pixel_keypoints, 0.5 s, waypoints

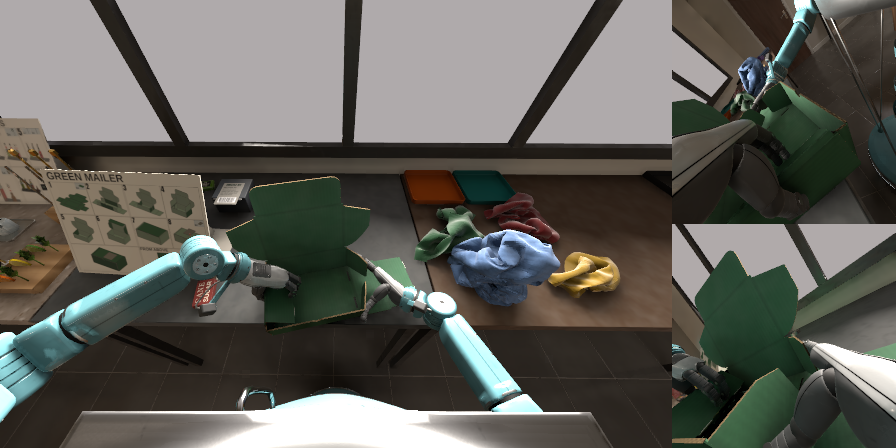R 41 173 609, -96 27 8, -16 -77 61, 96, tips 14 -37 105, 26 144 96, 4 153 102. L -146 183 577, 1 65 76, -98 17 -13, 51, tips 15 -11 124, 21 -76 125, 4 -77 125. Base. Head 0 49. Camera 1453, 0 -66 -75

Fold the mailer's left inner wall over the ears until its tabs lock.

R556577499517625501509564501t501501502i500500500m500501500 L432569490433607492453601488t503476497i500508499m500505499 B500500500 E501500
